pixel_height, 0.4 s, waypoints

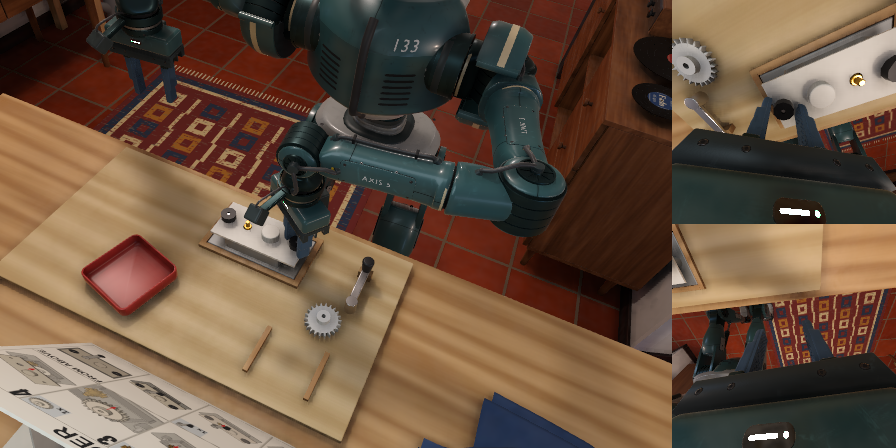R -261 566 746, 0 100 0, -96 0 29, 50. L 7 677 514, 0 100 0, -51 0 86, 34. Base. Camera 737, 8 77 63, 99 -11 0

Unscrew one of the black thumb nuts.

R154089172 L296241061500534500500 B500500500
